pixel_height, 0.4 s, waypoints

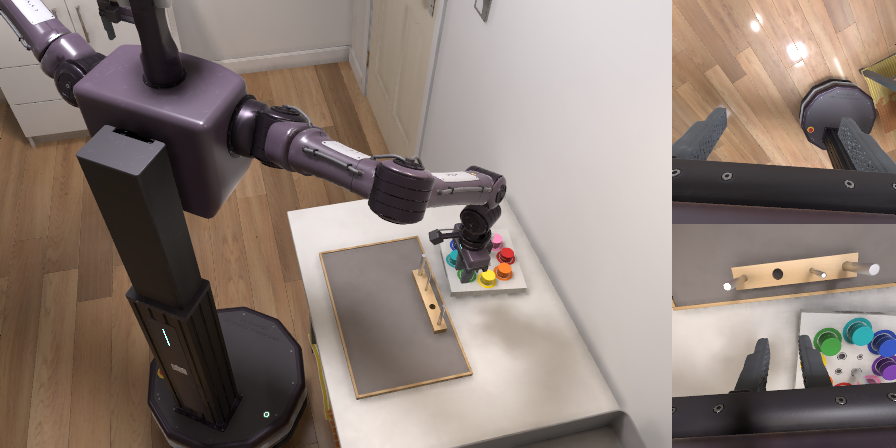R 317 1148 807, 0 100 0, -20 0 98, 28. L -554 959 1446, 0 100 0, 92 0 -38, 110. Base. Camera 1302, 1 77 64, 100 -2 0

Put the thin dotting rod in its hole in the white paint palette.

R446298136500500500500 L129039343500500500500 B500500500
